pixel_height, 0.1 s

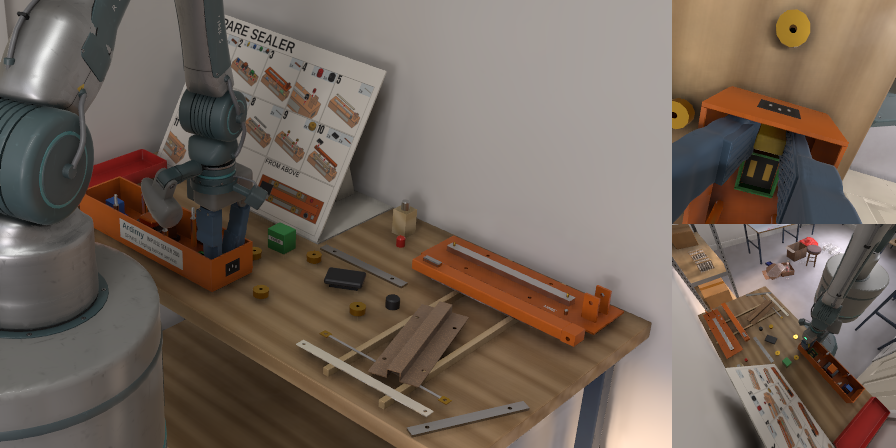R -151 861 1479, 0 100 1, -67 1 -75, 20. Base. Camera 895, 2 47 88, 100 -4 0

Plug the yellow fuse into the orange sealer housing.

R215267024499500500491
